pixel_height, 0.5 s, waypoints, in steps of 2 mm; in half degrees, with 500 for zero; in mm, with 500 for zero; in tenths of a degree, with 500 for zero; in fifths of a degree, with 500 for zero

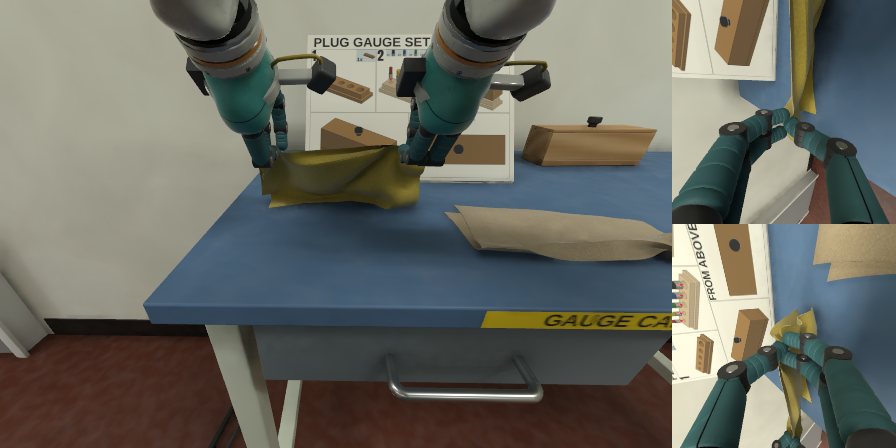R 103 76 356, 0 66 75, -1 75 -66, 0, tips 0 -5 146, 12 7 147, -12 2 145. L -84 74 358, -1 65 76, -1 76 -65, 0, tips 0 9 145, 12 -2 145, -12 -3 147. Base. Head 0 29. Camera 1042, 0 48 88, 100 0 0

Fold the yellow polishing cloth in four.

R414146483500500500500t500521488i500484492m500487493 L271141486500500500500t500479489i500513493m500517491 E500500
